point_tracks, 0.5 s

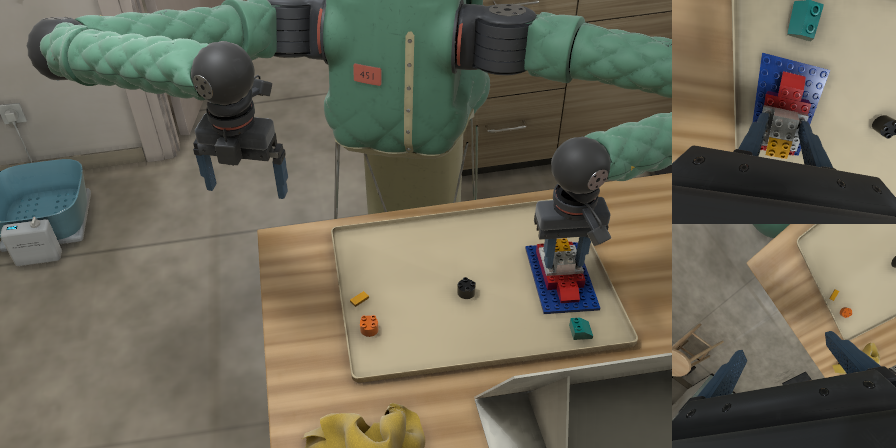R -143 -61 1258, 8 72 68, 97 12 -23, 110. L 396 60 1373, 8 73 68, -100 7 4, 43. Camera 1067, -8 -73 -68
0: (232.5, 123.0, 1.176)
1: (207.0, 180.1, 1.273)
2: (284.0, 188.6, 1.243)
10: (572.4, 206.4, 1.291)
11: (545.2, 259.0, 1.374)
12: (581.8, 256.5, 1.372)

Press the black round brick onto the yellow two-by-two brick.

0: (232.6, 123.3, 1.176)
1: (207.0, 180.4, 1.273)
2: (284.0, 189.0, 1.243)
10: (573.6, 200.8, 1.282)
11: (546.5, 254.0, 1.365)
12: (582.4, 251.5, 1.363)
